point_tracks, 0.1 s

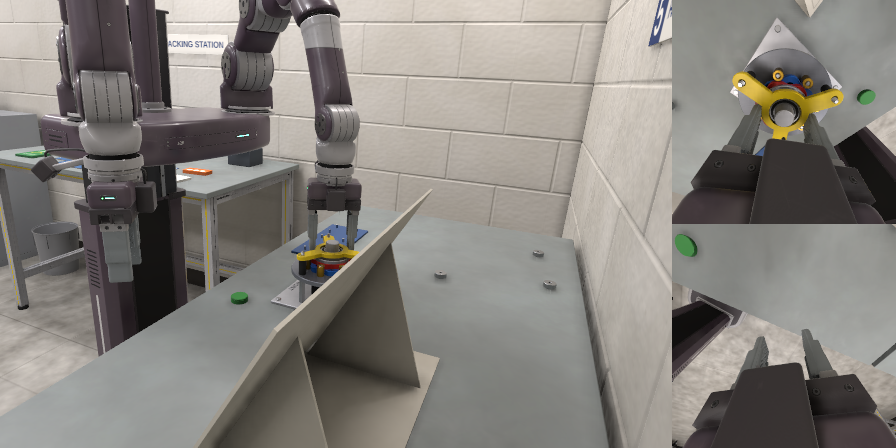R -293 56 635, -4 95 31, 22 31 -93, 50. L -9 37 864, -5 95 32, -99 -1 -11, 61. Base. Camera 409, 4 -95 -31
0: (115.2, 178.6, 0.598)
1: (129.6, 253.7, 0.667)
2: (118.9, 273.4, 0.603)
10: (333.3, 180.9, 0.826)
11: (309.0, 242.6, 0.860)
12: (351.7, 242.9, 0.869)
base: (0.000, 0.000, 0.000)

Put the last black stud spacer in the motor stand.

0: (115.2, 178.5, 0.598)
1: (129.5, 253.7, 0.667)
2: (118.9, 273.3, 0.603)
10: (333.3, 180.8, 0.826)
11: (305.0, 242.5, 0.859)
12: (355.6, 242.9, 0.869)
